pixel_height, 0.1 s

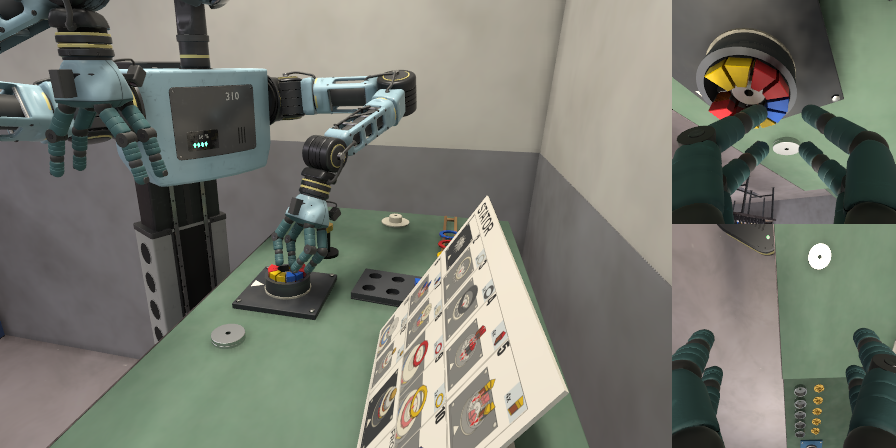R -301 131 562, 0 100 0, 96 0 -27, 112, tips 19 -66 131, 19 66 131, -19 66 131, -19 -66 131. L -80 367 764, -27 91 -30, 75 0 -66, 28, tips 19 22 131, 19 -22 131, -19 -21 131, -19 22 131. Base. Camera 451, 0 35 94, 100 0 0

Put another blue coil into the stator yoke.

R107166321t500500500i500500500m500500500r500500500 L319256100500463500501t500500500i500501500m500500500r500501500 B500500500
